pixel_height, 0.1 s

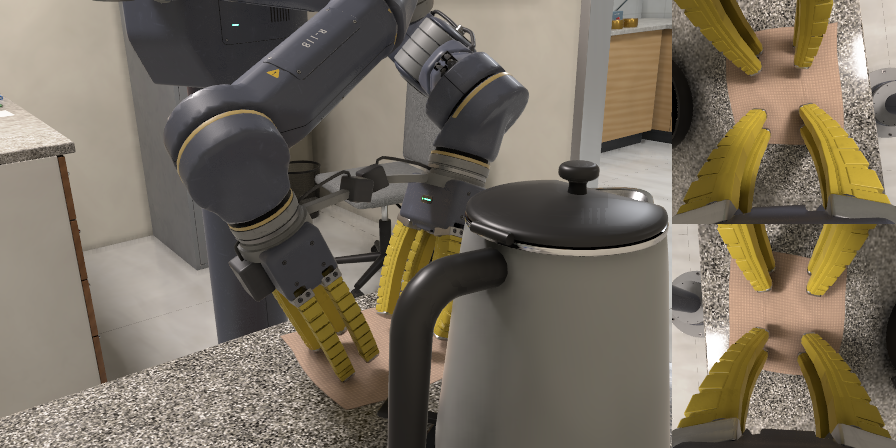R -11 338 584, 36 91 19, 46 0 -89, 40. L 65 335 625, -32 91 -28, -47 10 88, 40. Camera 351, -2 33 94, 100 5 0

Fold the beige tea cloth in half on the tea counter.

R346340013500500500499 L417318014508501504499
